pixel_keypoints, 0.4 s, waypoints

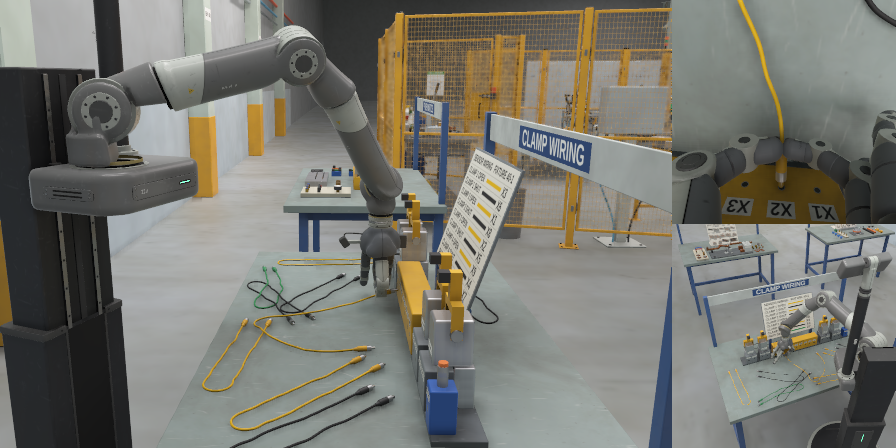R 109 175 1565, 0 97 23, -4 -23 97, 0, tips 0 -13 158, 30 105 172, 0 8 160, -30 98 174. Base. Camera 1409, 0 -97 -22

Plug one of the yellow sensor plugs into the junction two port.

R545535500t500505497i500503498m500491495r500498501 B500500500
